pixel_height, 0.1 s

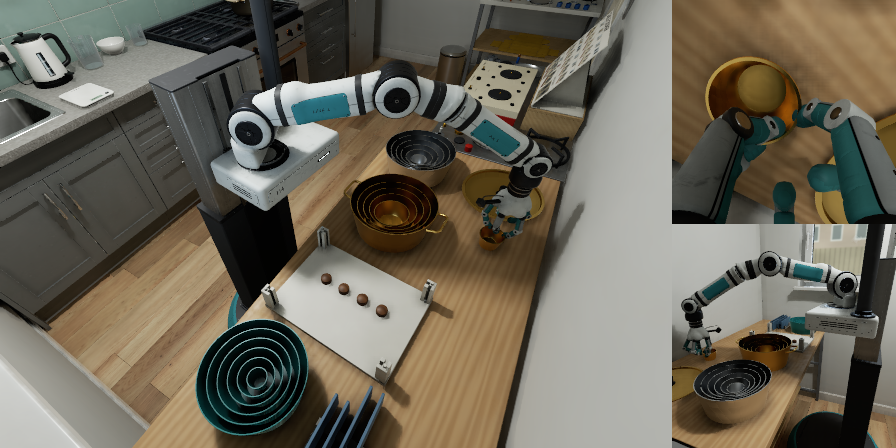R 475 793 693, -4 100 -2, 72 5 69, 28, tips 0 -12 145, 23 -6 147, 16 22 108, -16 22 108, -25 -7 147. Base. Camera 835, -2 74 67, 100 3 0

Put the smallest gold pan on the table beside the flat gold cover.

R498227042500500500507t500489498i507498500m500500500r499500500l491497499 B500500500
